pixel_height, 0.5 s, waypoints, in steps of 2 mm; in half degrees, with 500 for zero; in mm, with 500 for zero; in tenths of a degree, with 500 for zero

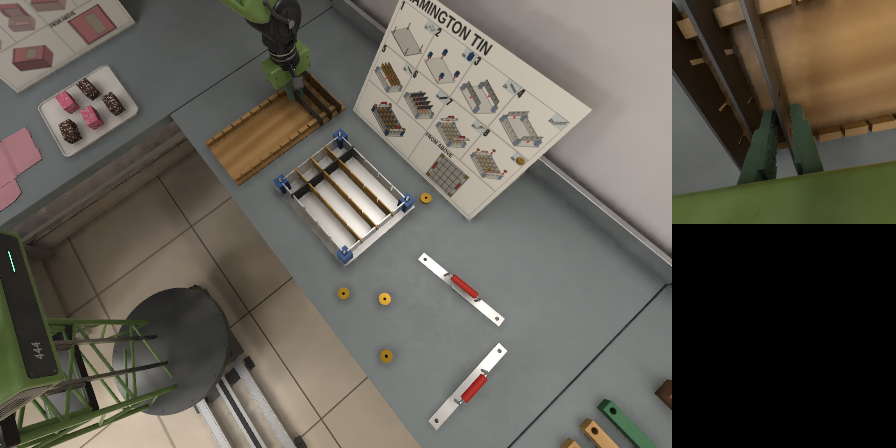R -161 678 593, 0 100 0, -78 0 -63, 17. Base. Camera 1556, -7 95 31, 100 7 0

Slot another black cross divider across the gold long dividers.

R295096440500500500484 B500500500
